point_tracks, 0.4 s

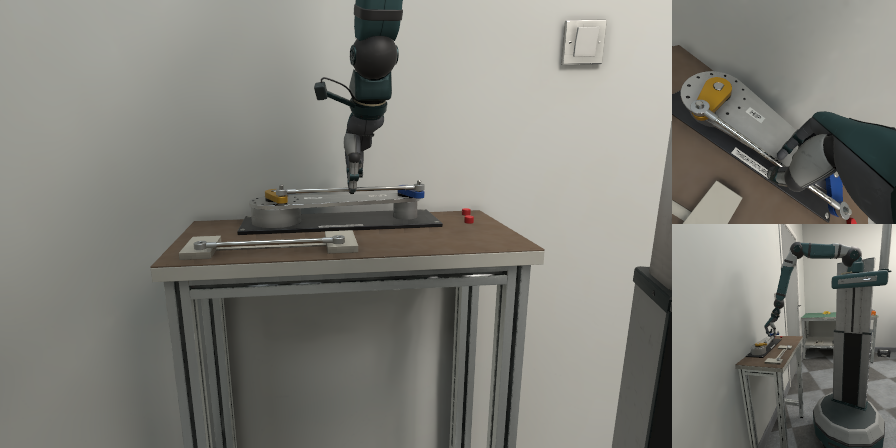R 31 -72 881, -7 100 -1, -2 1 100, 6, tips 16 32 124, 15 62 125, 7 43 74. Base. Camera 1083, -2 -97 -25
0: (355.8, 121.4, 0.882)
1: (352.0, 184.2, 0.868)
2: (351.2, 185.5, 0.895)
3: (0.016, 0.032, 0.124)
4: (0.015, 0.062, 0.125)
5: (0.007, 0.043, 0.074)
base: (0.000, 0.000, 0.000)

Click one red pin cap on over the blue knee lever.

0: (386.5, 108.2, 0.872)
1: (377.1, 171.8, 0.862)
2: (377.6, 172.8, 0.898)
3: (0.016, 0.025, 0.124)
4: (0.015, 0.069, 0.125)
5: (0.006, 0.044, 0.074)
